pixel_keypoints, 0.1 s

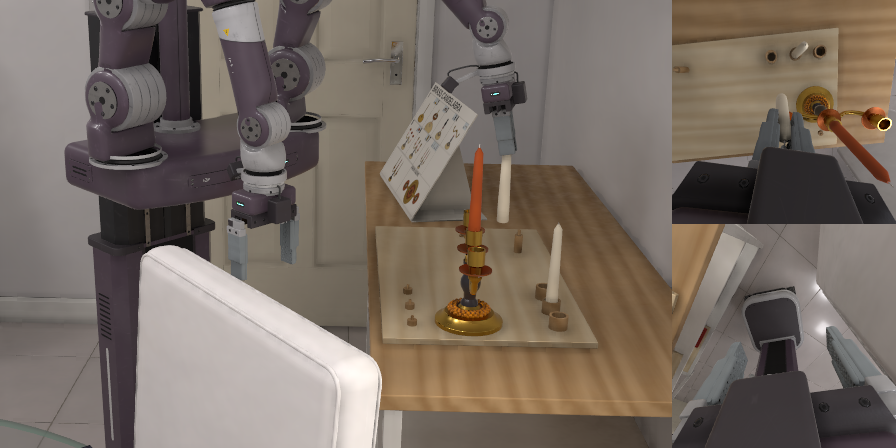R -114 62 1560, -2 95 32, -70 21 -68, 94. L 315 -142 1806, 19 95 26, -29 30 -91, 15. Base. Camera 751, 2 -95 -32

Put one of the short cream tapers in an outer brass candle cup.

R428448500454544500401569500 L646267493654365496656361489 B500500500
